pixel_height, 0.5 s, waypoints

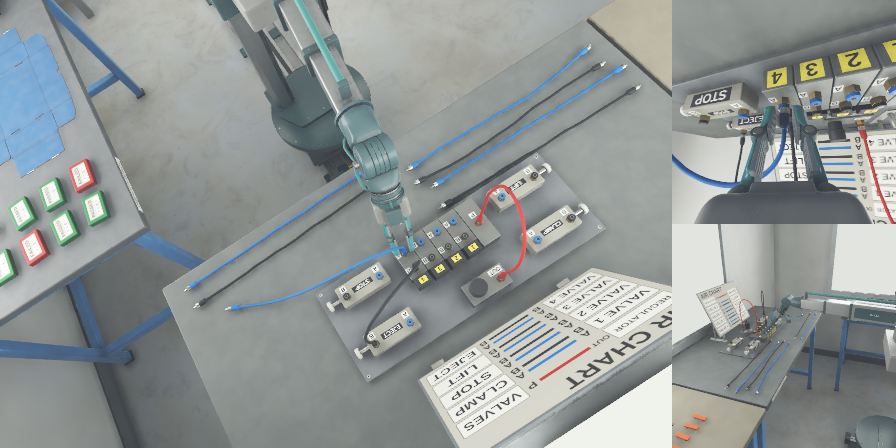R -40 990 279, 15 82 -55, 96 0 27, 21. Base. Camera 1066, -18 93 32, 98 19 0

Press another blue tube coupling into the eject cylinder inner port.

R385231097507491511500 B500500500
